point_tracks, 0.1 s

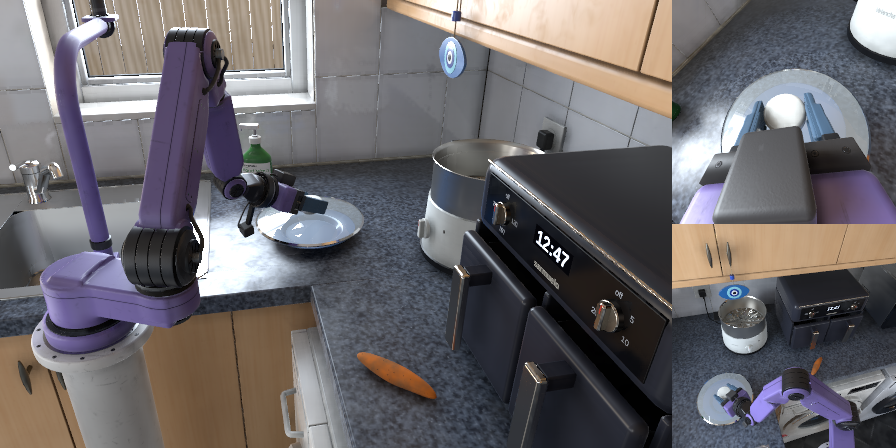R -53 -47 1126, 65 13 75, 68 34 -65, 55. Camera 566, 0 -88 -47
0: (268.3, 191.2, 1.036)
1: (299.0, 195.6, 1.150)
2: (321.8, 206.8, 1.102)

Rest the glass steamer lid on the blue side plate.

0: (268.3, 196.8, 1.043)
1: (300.2, 201.5, 1.154)
2: (319.9, 211.3, 1.112)
